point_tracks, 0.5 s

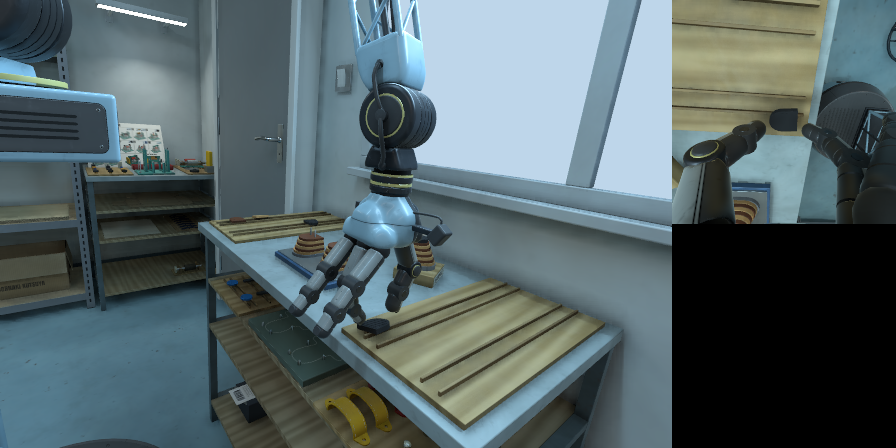R 63 125 544, -8 97 25, -79 9 -60, 48, tips 0 -37 176, 30 124 157, 0 35 178, -30 125 157. Base. Camera 307, 7 -96 -25
0: (384.5, 229.1, 0.515)
1: (391.3, 298.7, 0.565)
2: (359.2, 308.8, 0.524)
3: (0.000, -0.037, 0.176)
4: (0.030, 0.124, 0.157)
5: (0.000, 0.035, 0.178)
6: (-0.030, 0.125, 0.157)
base: (0.000, 0.000, 0.000)

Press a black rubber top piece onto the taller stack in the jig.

0: (384.2, 232.5, 0.516)
1: (390.8, 301.5, 0.567)
2: (359.0, 312.0, 0.525)
